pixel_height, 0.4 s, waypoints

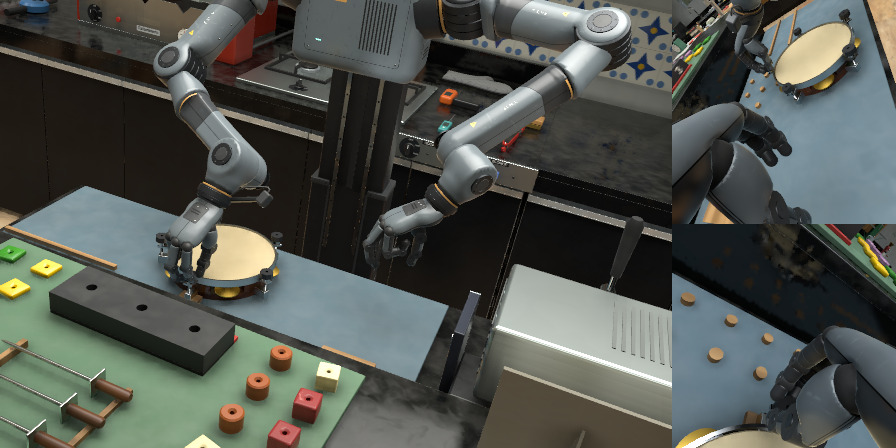R -163 740 1095, 1 100 0, -60 1 -80, 12, tips 18 32 123, 24 56 123, 6 65 124, -14 43 56. L 202 674 1127, 0 100 0, 99 0 16, 55, tips 16 -11 123, 27 -83 125, 6 -83 125, -13 -40 66. Base. Camera 815, 7 48 88, 99 -14 0

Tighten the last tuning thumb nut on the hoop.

R193273075500499500488t505529487i499493497m500482492r500500500 L392257141500500500501t500500500i500500500m500500500r500500500 B500500499
